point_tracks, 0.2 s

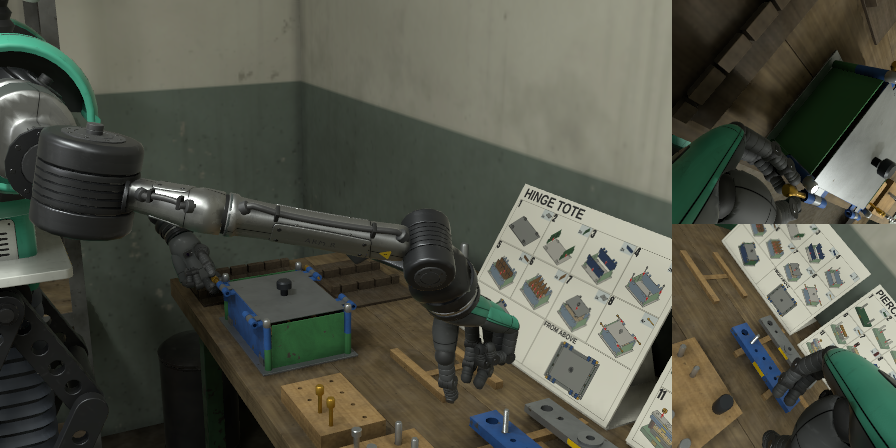R 146 182 937, 0 95 31, 65 -24 72, 32, tips 15 23 125, 24 70 125, 7 70 125, -10 40 66, -21 38 59. L -237 105 1583, 41 30 -86, -31 -85 -44, 8, tips 15 -34 124, 25 -56 125, 6 -57 126, -10 -43 56, -22 -42 51. Base. Camera 664, 0 -95 -31
0: (466.6, 284.6, 0.900)
1: (449.7, 389.9, 0.919)
2: (473.6, 373.0, 0.956)
3: (0.015, 0.023, 0.125)
4: (0.024, 0.070, 0.125)
5: (0.007, 0.070, 0.125)
6: (-0.010, 0.040, 0.066)
7: (-0.021, 0.038, 0.059)
10: (196.9, 256.4, 1.686)
11: (210.5, 271.0, 1.577)
12: (215.8, 282.8, 1.589)
13: (0.015, -0.034, 0.124)
14: (0.025, -0.056, 0.125)
15: (0.006, -0.057, 0.126)
16: (-0.010, -0.043, 0.056)
17: (-0.022, -0.042, 0.051)
base: (0.000, 0.000, 0.000)

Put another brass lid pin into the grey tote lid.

0: (466.5, 284.6, 0.900)
1: (449.6, 389.9, 0.919)
2: (473.6, 373.0, 0.956)
3: (0.015, 0.024, 0.124)
7: (-0.021, 0.039, 0.059)
10: (195.2, 255.5, 1.694)
11: (207.6, 267.6, 1.582)
12: (215.0, 284.0, 1.599)
13: (0.015, -0.029, 0.124)
14: (0.024, -0.064, 0.125)
15: (0.006, -0.065, 0.125)
16: (-0.010, -0.041, 0.058)
17: (-0.021, -0.041, 0.051)
